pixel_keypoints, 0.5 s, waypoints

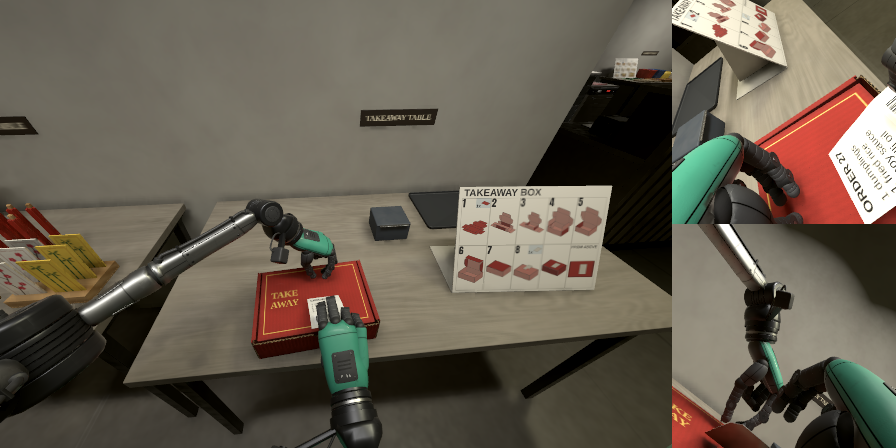R -13 183 462, -9 -12 99, -13 -98 -13, 32, tips 15 22 124, 24 69 125, 7 69 125, -10 40 66, -22 39 60. L -44 124 600, -4 78 62, -96 14 -23, 12, tips 15 -34 125, 24 -60 126, 7 -61 126, -10 -40 66, -21 -39 59. Base. Head -5 35. Camera 1366, 1 -78 -63

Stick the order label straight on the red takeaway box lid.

R493694483493649490487608483t500500500i500500500m500500500r500500499l500500500 L481510478477565482486563480t500500500i500499500m500500500r500500500l500500500 B500500500
